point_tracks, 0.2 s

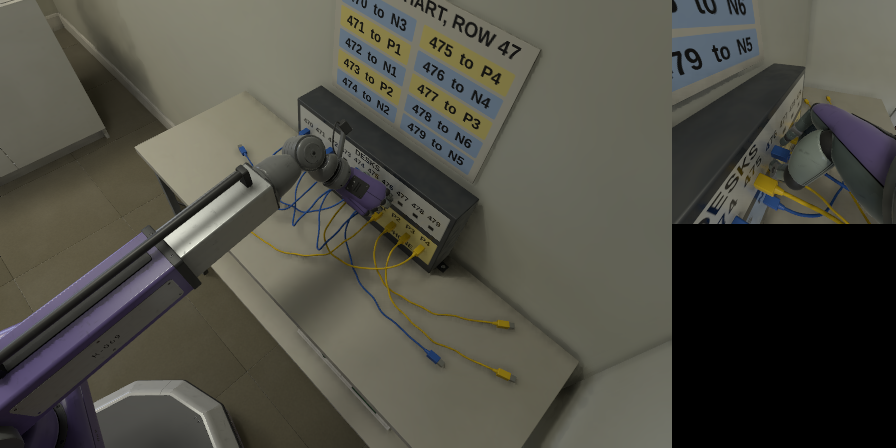R 103 -68 916, 36 7 93, 75 57 -33, 11, tips 15 27 122, 15 68 123, 6 36 87, -9 31 79, -18 32 70. Base. Camera 873, 5 -56 -82
0: (365.3, 184.5, 0.804)
1: (375.5, 189.1, 0.921)
2: (386.3, 196.6, 0.911)
3: (0.015, 0.027, 0.122)
4: (0.015, 0.068, 0.123)
5: (0.006, 0.036, 0.087)
6: (-0.009, 0.031, 0.079)
7: (-0.018, 0.032, 0.070)
base: (0.000, 0.000, 0.000)

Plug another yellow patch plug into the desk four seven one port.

0: (364.6, 183.8, 0.796)
1: (374.6, 188.4, 0.913)
2: (385.6, 196.0, 0.903)
3: (0.015, 0.026, 0.122)
4: (0.015, 0.067, 0.123)
6: (-0.009, 0.031, 0.078)
7: (-0.018, 0.033, 0.070)
